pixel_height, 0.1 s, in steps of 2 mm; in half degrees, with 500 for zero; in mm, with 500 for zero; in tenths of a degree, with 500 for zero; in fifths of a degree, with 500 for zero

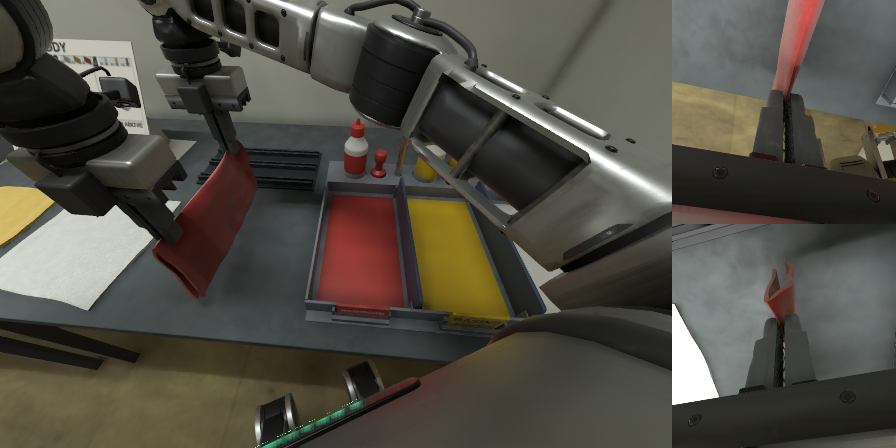R -196 228 379, 0 100 0, 100 0 -9, 4. L -216 227 179, 0 100 0, 100 0 -9, 4. Base. Head -20 50. Camera 1211, 0 77 64, 100 0 0

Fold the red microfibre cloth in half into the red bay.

R228145491500500500499 L165230492500500500499 B500500500
